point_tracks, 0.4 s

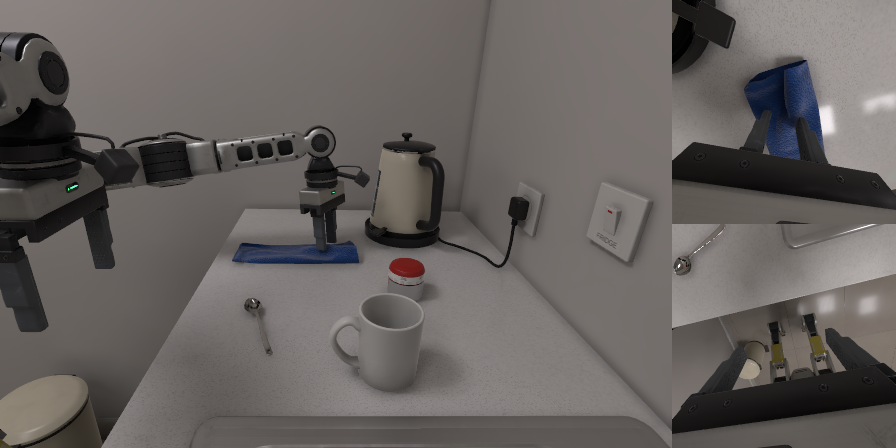R -278 64 404, -2 93 37, 2 37 -93, 110. L -20 36 817, 6 95 29, -45 29 -85, 36. Camera 1275, 2 -93 -37
0: (41.8, 172.1, 0.359)
1: (104.7, 255.7, 0.464)
2: (26.6, 320.5, 0.343)
10: (321.4, 184.6, 0.782)
11: (319.1, 244.2, 0.793)
12: (331.5, 235.7, 0.841)

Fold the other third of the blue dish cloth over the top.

0: (41.9, 172.3, 0.359)
1: (104.8, 255.8, 0.464)
2: (26.7, 320.8, 0.343)
10: (322.0, 189.0, 0.787)
11: (319.1, 248.2, 0.797)
12: (331.4, 239.8, 0.845)
